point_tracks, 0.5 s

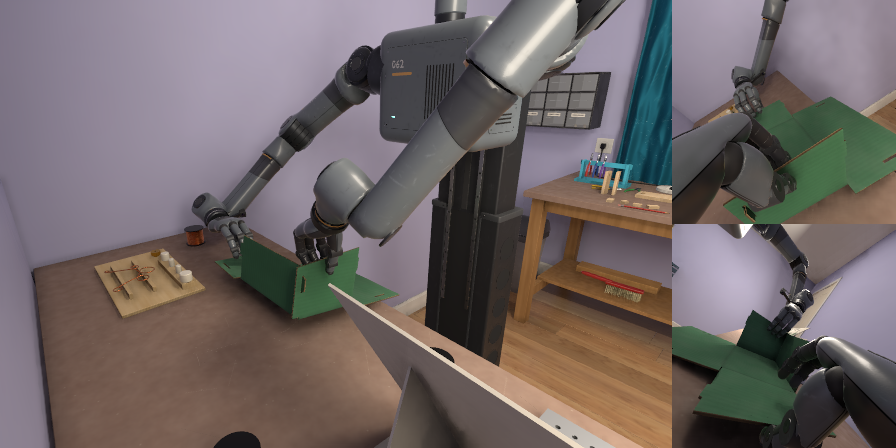R -229 80 959, 41 88 -23, 39 -40 -83, 58, tips 17 9 123, 27 84 125, 6 84 125, -16 84 121. L -18 80 727, 11 88 47, 61 31 -73, 0, tips 17 -39 122, 24 -53 124, 6 -52 124, -13 -51 120. Base. Camera 445, -2 -94 -34
0: (227.7, 212.9, 0.986)
1: (241.3, 259.5, 0.991)
2: (247.4, 249.3, 0.927)
3: (0.017, 0.009, 0.123)
4: (0.027, 0.084, 0.125)
5: (0.006, 0.084, 0.125)
6: (-0.016, 0.084, 0.121)
10: (317.7, 208.6, 0.671)
11: (328.8, 266.9, 0.719)
12: (322.7, 262.8, 0.734)
13: (0.017, -0.039, 0.122)
14: (0.024, -0.053, 0.124)
15: (0.006, -0.052, 0.124)
16: (-0.013, -0.051, 0.120)
base: (0.000, 0.000, 0.000)

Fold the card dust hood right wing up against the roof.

0: (229.4, 210.7, 0.975)
1: (243.3, 256.8, 0.979)
2: (248.8, 250.0, 0.929)
3: (0.018, 0.021, 0.123)
4: (0.027, 0.077, 0.125)
5: (0.006, 0.080, 0.125)
6: (-0.015, 0.078, 0.121)
10: (304.6, 221.4, 0.666)
11: (324.4, 277.2, 0.715)
12: (318.0, 273.6, 0.730)
13: (0.022, -0.070, 0.106)
14: (0.023, -0.035, 0.116)
15: (0.006, -0.044, 0.120)
16: (-0.012, -0.046, 0.118)
